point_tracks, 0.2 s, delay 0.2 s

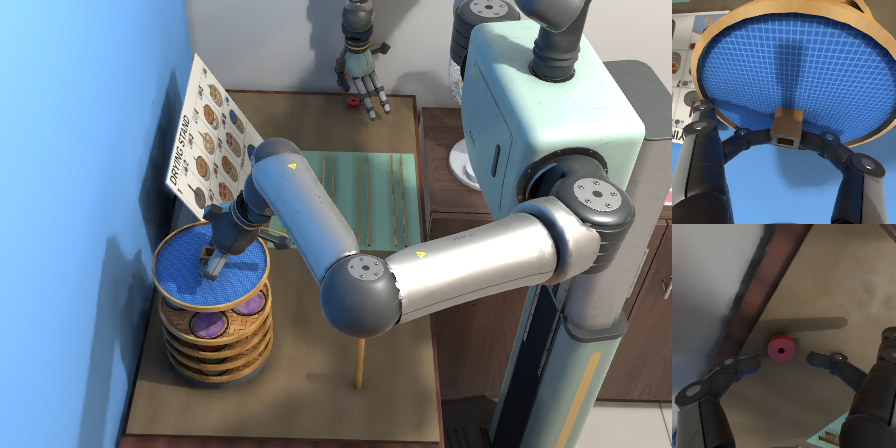R 47 -319 2147, -2 71 71, 60 57 -56, 47, tips 0 -33 129, 23 102 129, 0 31 131, -23 103 129. L -217 53 1450, -50 45 74, -16 79 -59, 25, tips 0 24 129, 23 -85 142, 0 -19 130, -23 -88 141. Camera 1332, 2 -71 -71
0: (355.4, 55.5, 2.062)
1: (345.6, 89.5, 2.166)
2: (361.8, 102.5, 2.128)
3: (0.000, -0.033, 0.129)
4: (0.023, 0.102, 0.129)
5: (0.000, 0.031, 0.131)
6: (-0.023, 0.103, 0.129)
10: (237.1, 222.6, 1.361)
11: (204.1, 265.1, 1.437)
12: (210.8, 243.4, 1.464)
13: (0.000, 0.024, 0.129)
14: (0.023, -0.085, 0.142)
15: (0.000, -0.019, 0.130)
16: (-0.023, -0.088, 0.141)

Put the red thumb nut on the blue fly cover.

0: (355.4, 55.5, 2.062)
1: (345.5, 89.4, 2.165)
2: (361.9, 102.6, 2.128)
5: (0.000, 0.031, 0.130)
10: (237.2, 227.4, 1.369)
11: (205.0, 265.7, 1.448)
12: (209.5, 251.0, 1.466)
13: (0.000, 0.021, 0.127)
14: (0.023, -0.090, 0.138)
15: (0.000, -0.014, 0.129)
16: (-0.023, -0.092, 0.138)
